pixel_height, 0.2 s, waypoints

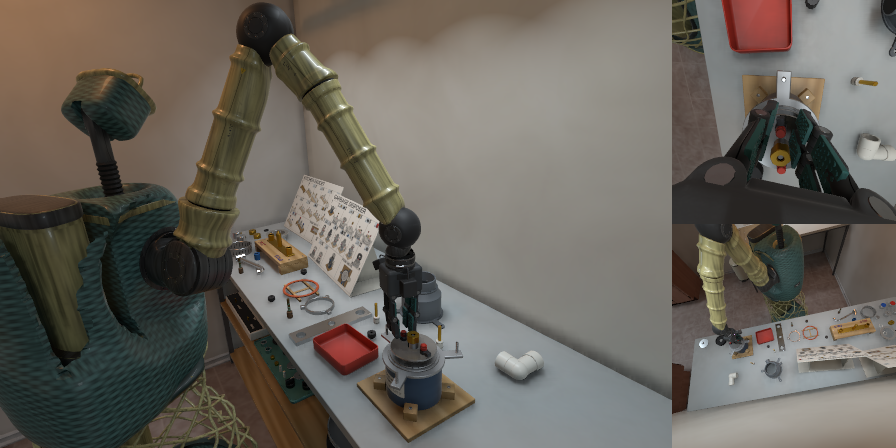R 112 502 754, 0 100 0, 96 0 27, 27. Base. Camera 667, -2 32 95, 100 7 0

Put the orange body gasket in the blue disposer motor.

R400318177 B500500500
